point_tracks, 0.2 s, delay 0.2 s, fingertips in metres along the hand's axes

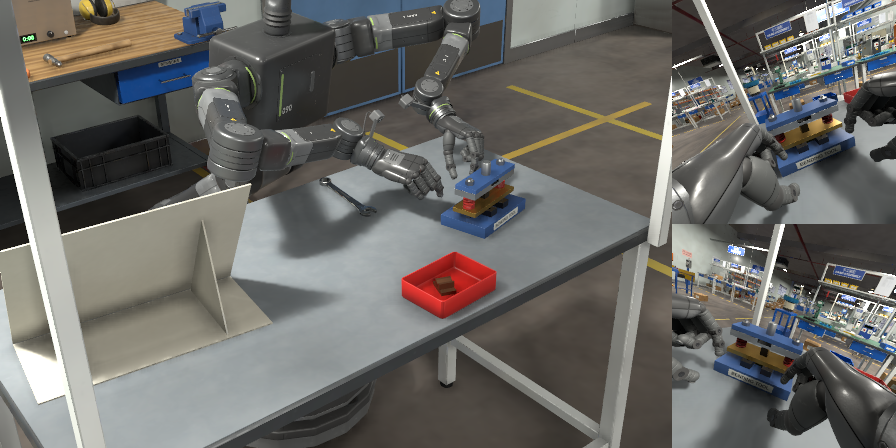R 204 -67 1907, 56 70 45, 69 -9 -72, 25, tips 15 17 125, 15 70 126, 7 44 74, -10 40 66, -21 39 60. L 291 -120 1995, 6 100 -6, -69 9 72, 23, tips 15 -19 125, 15 -70 125, 6 -44 74, -10 -40 66, -21 -39 59. Base. Camera 909, -4 -88 -47
0: (399.9, 151.6, 1.853)
1: (421.1, 193.3, 1.923)
2: (437.0, 190.9, 1.891)
3 thumb: (0.015, 0.017, 0.125)
4 index: (0.015, 0.070, 0.126)
5 middle: (0.007, 0.044, 0.074)
6 ring: (-0.010, 0.040, 0.066)
7 little: (-0.021, 0.039, 0.060)
10: (459.3, 118.1, 2.003)
11: (455.4, 171.6, 2.011)
12: (470.6, 169.1, 1.980)
13 thumb: (0.015, -0.019, 0.125)
14 index: (0.015, -0.070, 0.125)
15 middle: (0.006, -0.044, 0.074)
16 ring: (-0.010, -0.040, 0.066)
17 little: (-0.021, -0.039, 0.059)
base: (0.000, 0.000, 0.000)

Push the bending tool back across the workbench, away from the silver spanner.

0: (403.5, 171.6, 1.869)
1: (430.0, 211.9, 1.928)
2: (440.9, 209.4, 1.905)
3 thumb: (0.015, 0.026, 0.125)
4 index: (0.015, 0.061, 0.126)
5 middle: (0.007, 0.044, 0.073)
7 little: (-0.021, 0.039, 0.059)
10: (460.7, 135.7, 2.019)
11: (462.0, 188.3, 2.016)
12: (472.8, 185.6, 1.993)
13 thumb: (0.015, -0.027, 0.125)
14 index: (0.015, -0.062, 0.126)
15 middle: (0.006, -0.044, 0.075)
